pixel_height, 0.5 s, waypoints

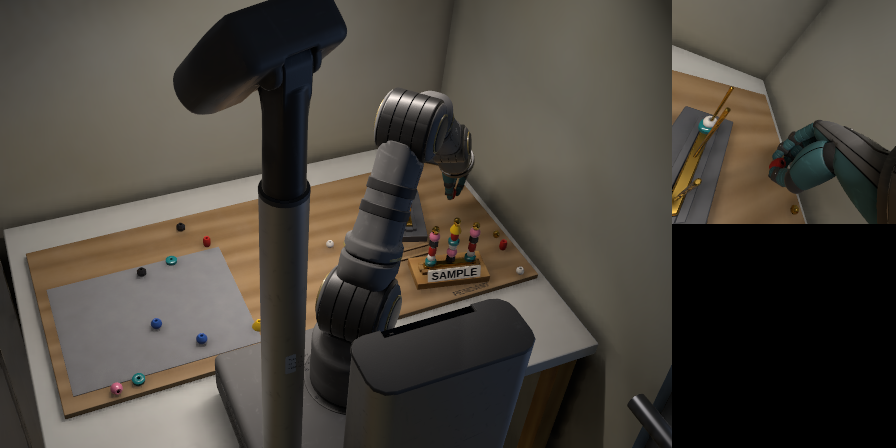R 275 1071 1295, 0 100 -1, 49 1 87, 7, tips 13 31 103, 20 50 105, 5 49 104. Base. Camera 1160, 3 67 74, 100 -5 0

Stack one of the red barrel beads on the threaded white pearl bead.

R419151160501554499493t501510497i499494499m500496498 B500500500
